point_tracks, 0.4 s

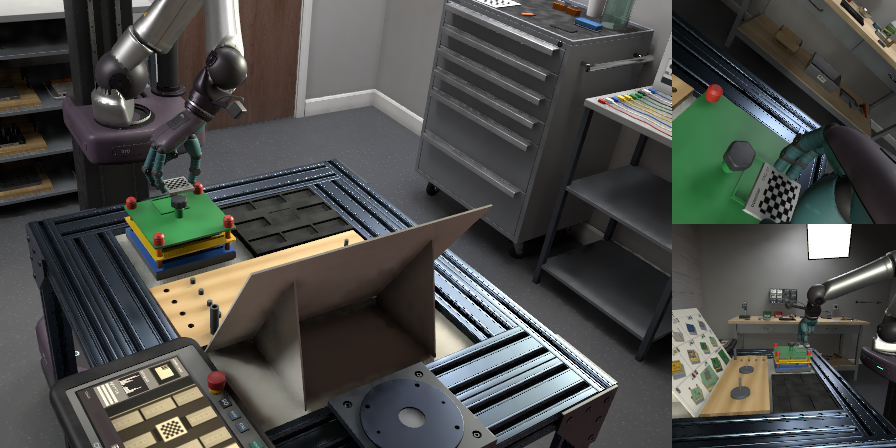R -308 -82 1345, -8 84 53, -83 23 -50, 45, tips 15 16 124, 24 76 126, 6 76 125, -10 42 56, -22 42 51. Base. Camera 1643, 9 -84 -53
0: (172.7, 123.0, 1.281)
1: (191.0, 176.9, 1.361)
2: (158.8, 183.7, 1.329)
3: (0.015, 0.016, 0.124)
4: (0.024, 0.076, 0.126)
5: (0.006, 0.076, 0.125)
6: (-0.010, 0.042, 0.056)
7: (-0.022, 0.042, 0.051)
base: (0.000, 0.000, 0.000)

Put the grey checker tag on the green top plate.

0: (164.3, 132.8, 1.280)
1: (180.0, 186.9, 1.356)
2: (154.9, 192.4, 1.331)
3: (0.016, 0.028, 0.123)
4: (0.023, 0.070, 0.125)
5: (0.006, 0.071, 0.124)
6: (-0.010, 0.043, 0.056)
base: (0.000, 0.000, 0.001)
